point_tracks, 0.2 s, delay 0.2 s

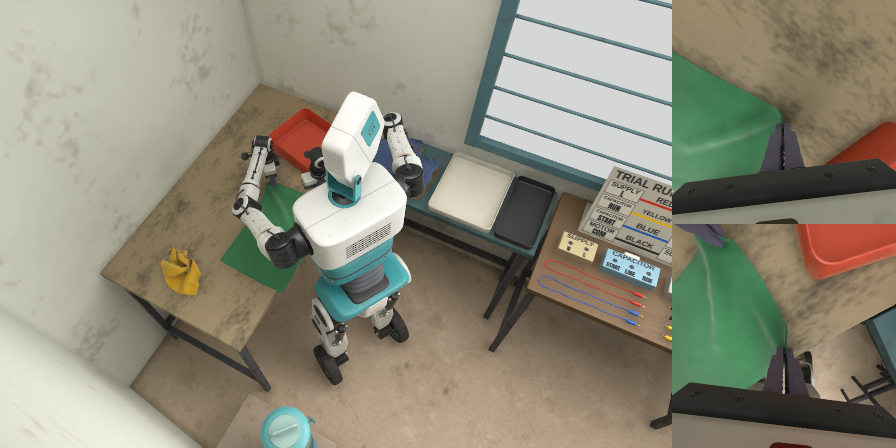R -71 -103 2094, -2 56 83, 93 -30 22, 5. L -270 -181 2178, 5 50 87, -25 -83 49, 3. Base. Camera 2596, -4 -52 -85
0: (317.5, 179.8, 1.994)
1: (315.0, 199.0, 2.091)
2: (320.5, 197.3, 2.097)
10: (267.8, 164.3, 2.074)
11: (271.7, 178.8, 2.183)
12: (272.7, 183.1, 2.172)
base: (0.000, 0.000, 0.000)

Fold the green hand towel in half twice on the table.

0: (318.8, 174.4, 1.962)
1: (317.7, 194.6, 2.058)
2: (322.8, 192.3, 2.064)
10: (267.4, 159.7, 2.020)
11: (271.6, 172.0, 2.135)
12: (271.8, 176.2, 2.127)
